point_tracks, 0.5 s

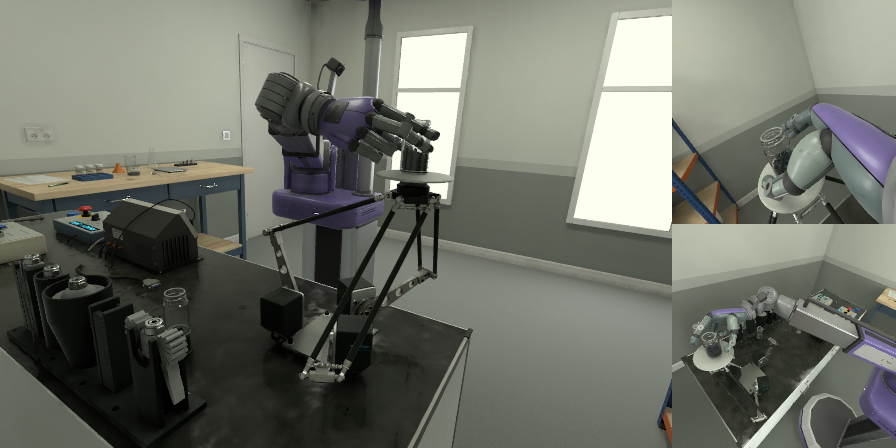R 110 -112 513, 87 46 17, 15 8 -98, 69, tips 15 6 122, 24 92 122, 6 89 123, -8 31 77, -18 32 68. Camera 400, 4 -96 -27
0: (338.9, 98.8, 0.492)
1: (402.8, 146.7, 0.557)
2: (426.1, 138.1, 0.469)
3: (0.015, 0.006, 0.122)
4: (0.024, 0.092, 0.122)
5: (0.006, 0.089, 0.123)
6: (-0.008, 0.031, 0.077)
7: (-0.018, 0.032, 0.068)

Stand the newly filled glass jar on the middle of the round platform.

0: (314.9, 84.6, 0.486)
1: (382.4, 134.7, 0.550)
2: (402.0, 123.9, 0.463)
3: (0.015, 0.005, 0.122)
4: (0.024, 0.089, 0.123)
7: (-0.018, 0.032, 0.070)
